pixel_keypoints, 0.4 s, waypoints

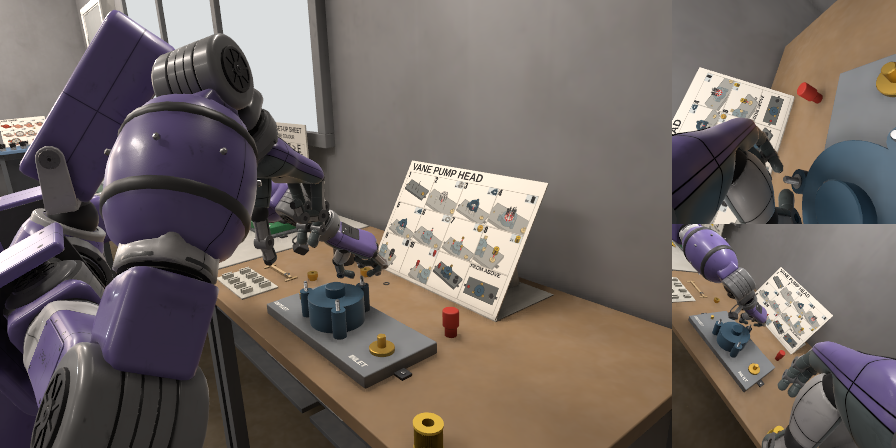R -56 23 600, 7 95 30, 59 -28 76, 52, tips 15 13 124, 23 80 125, 6 81 125, -10 40 66. L 53 112 1048, 10 75 65, -99 8 6, 12, tips 18 -27 106, 17 -66 108, 7 -43 72, -10 -40 64. Base. Camera 517, -7 -95 -30

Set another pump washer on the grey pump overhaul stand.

R442379499430543496472513502t499498500i500500500r500500500 L507504501502568501521567501t500501501i500500500m500500501r500500501 B501500500
